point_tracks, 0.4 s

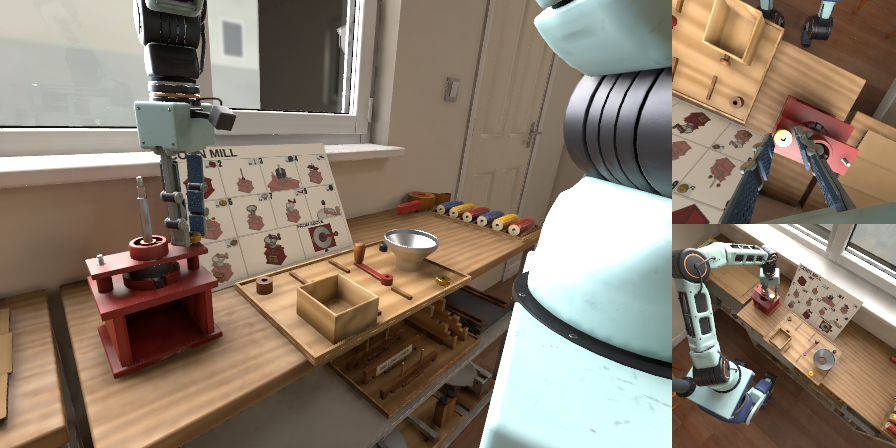R -227 5 526, -4 94 33, -17 32 -93, 36. Base. Camera 358, 5 -95 -32
0: (180.0, 147.2, 0.487)
1: (198.1, 220.4, 0.552)
2: (177.4, 232.2, 0.500)
base: (0.000, 0.000, 0.000)

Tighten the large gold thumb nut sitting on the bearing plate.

0: (179.7, 147.4, 0.487)
1: (182.1, 221.3, 0.546)
2: (194.6, 231.4, 0.506)
